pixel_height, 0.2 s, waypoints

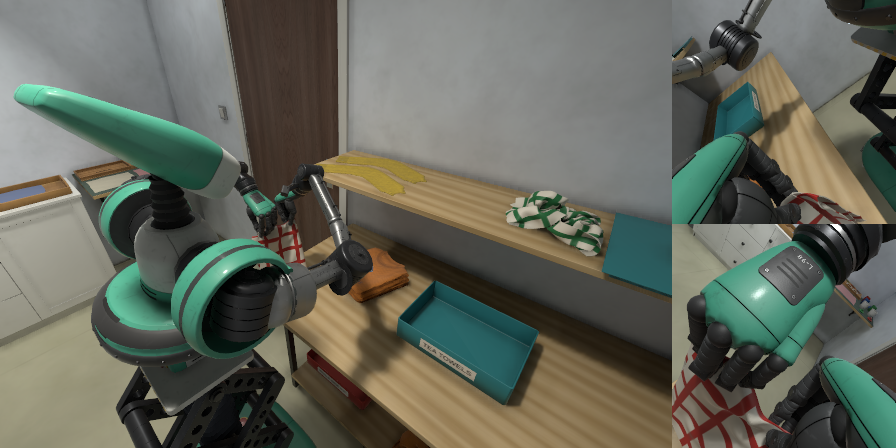R -179 524 912, -1 100 1, -85 -1 53, 1, tips 16 30 124, 21 46 124, 2 46 125, -13 47 122, -28 49 110. L -249 527 836, 1 100 -2, -76 2 65, 0, tips 15 -33 124, 20 -49 125, 4 -47 125, -13 -48 121, -28 -49 109. Base. Camera 786, -1 51 86, 100 1 0

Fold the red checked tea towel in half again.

R290227240500500500499t503528488i498486493m503492496r500500500l500500500 L266240238500500500499t503472488i499514493m500509495r500500500l500500499 B500500500
